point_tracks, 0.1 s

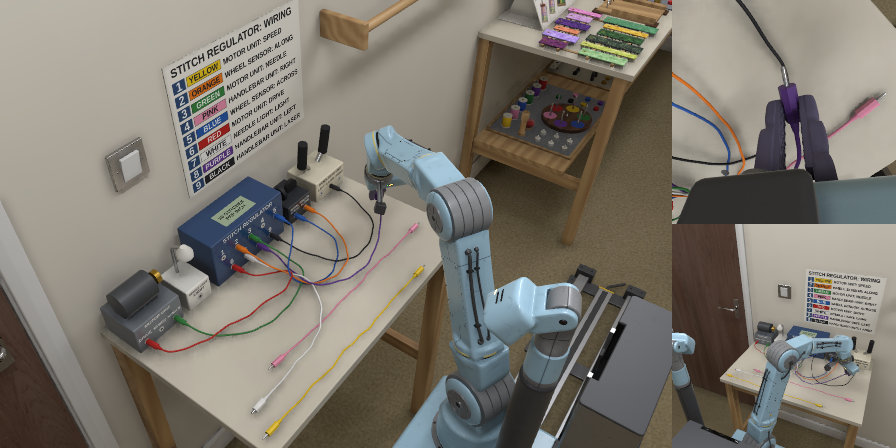R 95 -73 1554, -6 50 86, 97 -17 17, 11. Base. Camera 1939, -1 -74 -67
0: (379.0, 165.8, 1.450)
1: (367.1, 194.8, 1.551)
2: (379.3, 192.7, 1.557)
base: (0.000, 0.000, 0.000)

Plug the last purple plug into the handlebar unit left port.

0: (375.3, 163.6, 1.458)
1: (363.6, 193.0, 1.558)
2: (370.9, 191.0, 1.564)
